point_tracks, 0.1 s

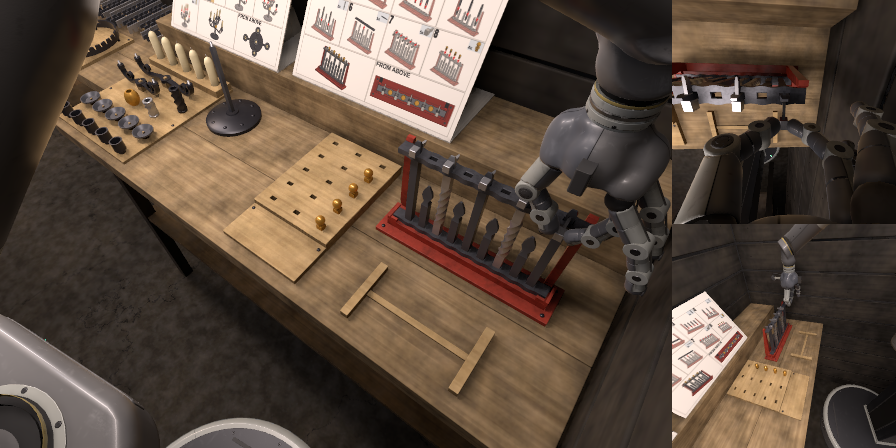R 291 4 530, 13 62 77, 75 45 -48, 7, tips 0 -17 176, 30 96 176, 0 14 178, -30 95 175. Base. Camera 668, -6 -61 -79
0: (597.1, 156.0, 0.438)
1: (552.4, 221.5, 0.537)
2: (574.2, 231.1, 0.524)
3: (0.000, -0.017, 0.176)
4: (0.030, 0.096, 0.176)
5: (0.000, 0.014, 0.178)
6: (-0.030, 0.095, 0.175)
base: (0.000, 0.000, 0.000)

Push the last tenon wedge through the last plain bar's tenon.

0: (598.7, 155.4, 0.438)
1: (556.6, 222.2, 0.536)
2: (572.5, 229.2, 0.526)
3: (0.000, -0.011, 0.174)
4: (0.030, 0.095, 0.176)
5: (0.000, 0.004, 0.174)
